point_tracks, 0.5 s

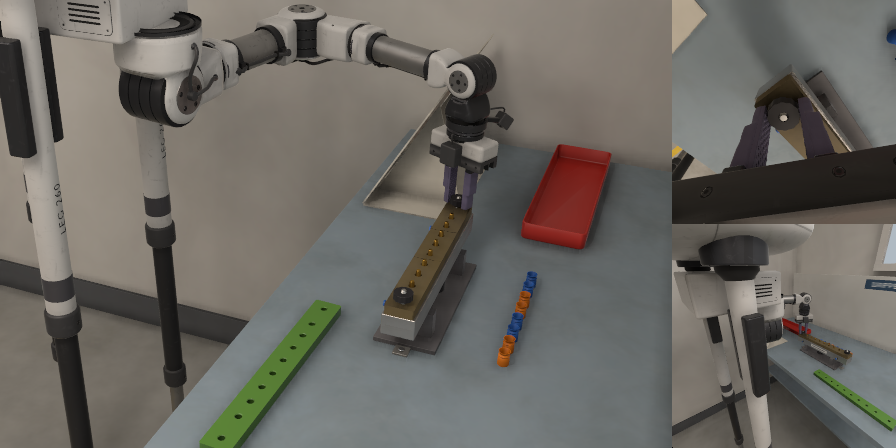R 216 -45 1528, -2 87 48, 70 36 -62, 29. Base. Camera 797, 3 -88 -47
0: (464.0, 134.4, 1.469)
1: (446.7, 192.5, 1.543)
2: (468.2, 202.0, 1.513)
base: (0.000, 0.000, 0.000)

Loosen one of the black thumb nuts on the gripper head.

0: (464.0, 133.4, 1.470)
1: (452.5, 197.2, 1.525)
2: (462.8, 195.8, 1.531)
